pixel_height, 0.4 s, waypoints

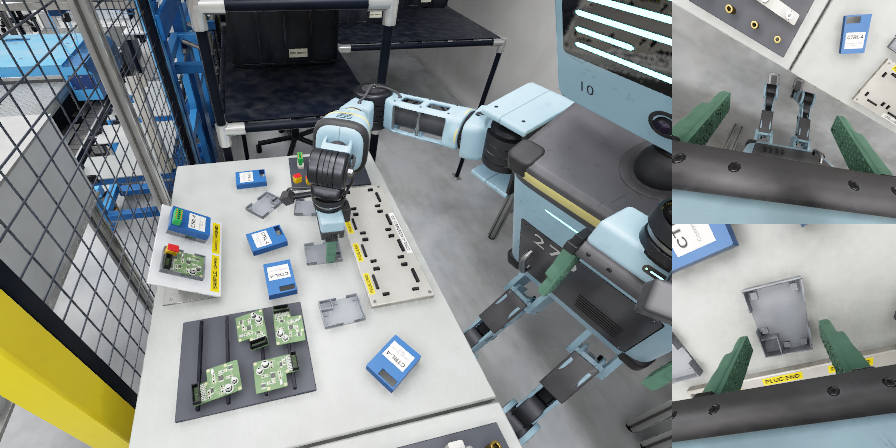R 0 589 534, 0 100 0, -18 0 98, 73. L 291 327 186, 0 100 0, -49 0 87, 110. Base. Camera 624, 2 70 71, 100 -3 0

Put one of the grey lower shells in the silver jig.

R327248014500501500500 L598326297 B500500500
